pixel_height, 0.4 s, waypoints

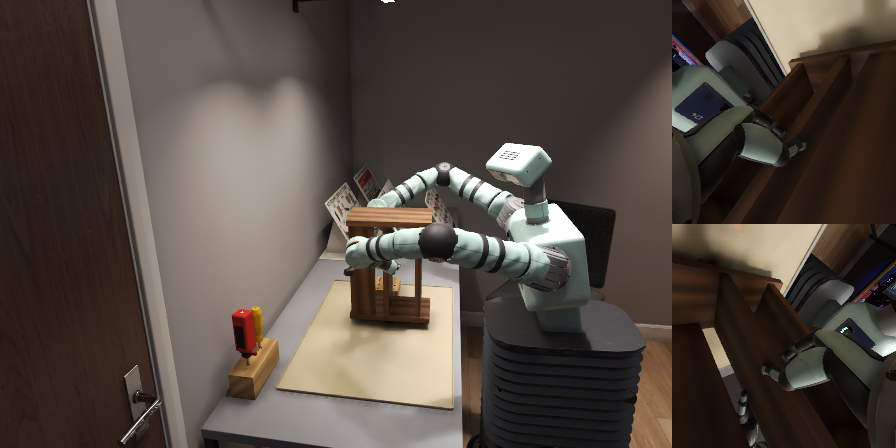R 162 591 1523, -31 23 -92, 87 47 -17, 5, tips 30 31 102, 18 50 105, 4 45 103. L 141 591 1424, 9 23 97, -86 -47 19, 5, tips 29 -31 102, 17 -51 105, 3 -46 103. Base. Camera 821, -1 31 95, 100 4 0

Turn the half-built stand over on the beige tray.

R384251226500502500495t488543464i496464474m500488493 L381263227500498500495t488457465i497537473m500513492 B500500500
